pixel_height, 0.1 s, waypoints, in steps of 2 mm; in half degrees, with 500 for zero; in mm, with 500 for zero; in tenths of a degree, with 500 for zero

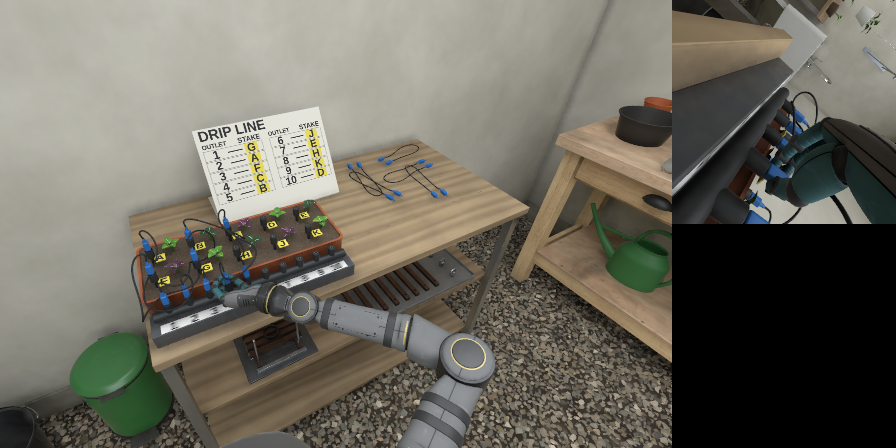R -250 615 557, -54 10 84, -84 -5 -54, 7, tips 11 29 104, 19 48 106, 3 50 105. Base. Camera 1544, 0 63 78, 100 0 0

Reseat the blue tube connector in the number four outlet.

R226281461499500499493t505529486i497481490m501491495 B501500500
